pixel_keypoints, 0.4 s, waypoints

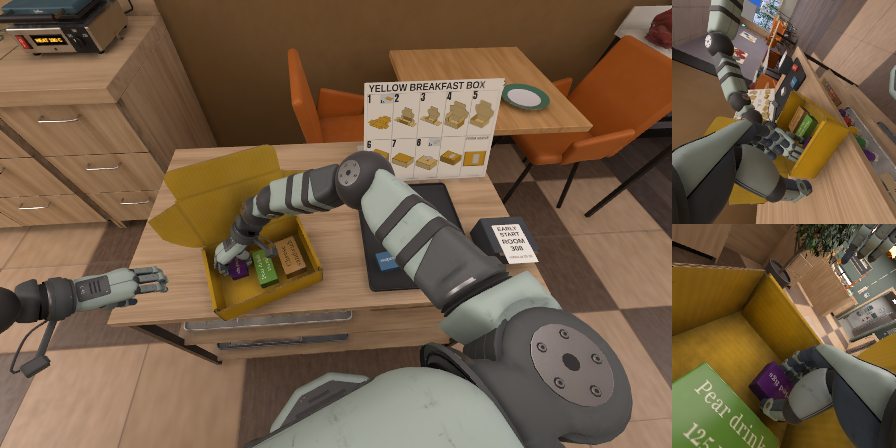R -259 115 730, 0 57 82, -91 34 -24, 37, tips 13 15 104, 18 64 105, 4 64 105, -11 64 102. L -366 136 535, 4 29 96, -89 44 -10, 48, tips 13 -9 105, 18 -69 105, 3 -70 105, -10 -70 102. Base. Head -25 55. Camera 1431, 0 -57 -82

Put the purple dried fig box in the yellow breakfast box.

R388531508410560505395569510t500512498i500493499m500496499r500498500 L257597500t500500500i500500500m500500500r500500500 B500500500
